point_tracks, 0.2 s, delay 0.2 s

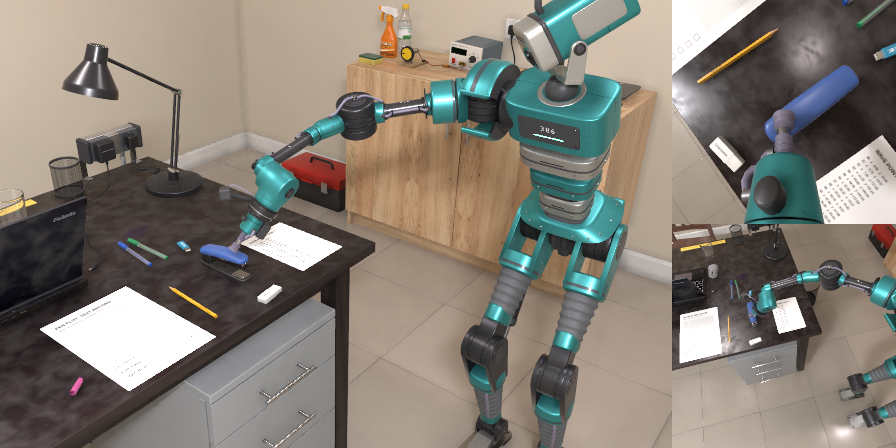R -231 58 1574, -58 79 19, -43 -49 76, 40. Camera 1108, 0 -89 -46
0: (262.3, 206.3, 1.551)
1: (236.6, 255.8, 1.551)
2: (228.2, 241.9, 1.597)

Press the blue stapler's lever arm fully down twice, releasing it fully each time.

0: (262.5, 210.8, 1.555)
1: (236.8, 260.2, 1.556)
2: (228.5, 246.1, 1.601)
